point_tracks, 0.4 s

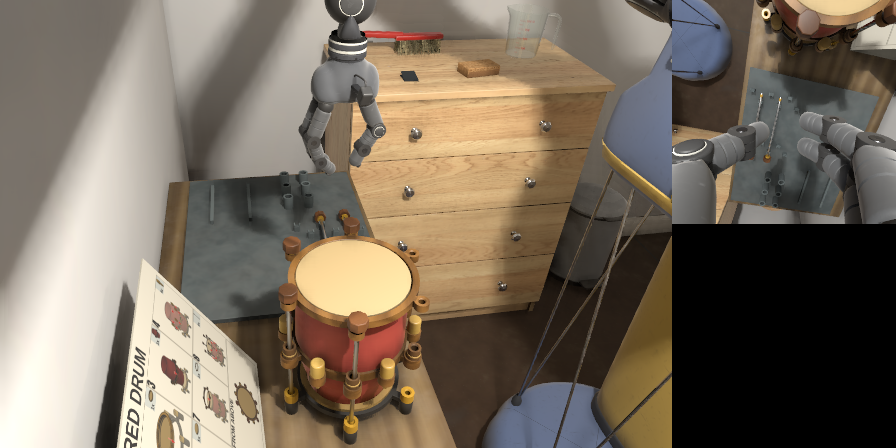R 9 -115 961, -5 82 57, -95 15 -29, 31, tips 0 -27 176, 15 26 178, -15 26 178. Base. Camera 782, 3 -81 -58
0: (343.9, 90.3, 0.893)
1: (353.8, 155.0, 0.969)
2: (326.1, 158.3, 0.954)
3: (0.000, -0.027, 0.176)
4: (0.015, 0.026, 0.178)
5: (-0.015, 0.026, 0.178)
base: (0.000, 0.000, 0.000)

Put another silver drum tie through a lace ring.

0: (334.5, 82.1, 0.980)
1: (344.8, 143.1, 1.052)
2: (317.9, 143.5, 1.045)
3: (0.000, -0.027, 0.177)
